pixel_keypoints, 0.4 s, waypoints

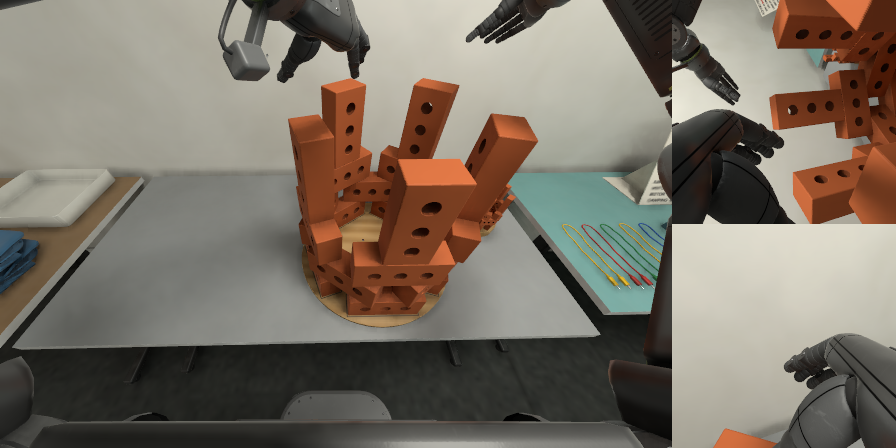R 281 -379 443, -58 15 80, 58 -61 53, 81, tips 13 -10 103, 18 89 104, 3 90 105, -11 90 102, -24 88 86. L -21 -203 299, -22 -4 97, -95 23 -20, 81, tips 13 10 103, 18 -89 104, 3 -90 105, -11 -90 102, -24 -88 86. Base. Head 0 49. Camera 659, 0 -66 -75

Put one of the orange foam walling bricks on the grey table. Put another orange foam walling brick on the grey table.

R726129504636221503648209503t500500500i500500500m500500500r500500500l500500500 L510141502449277501521267502 B500516506
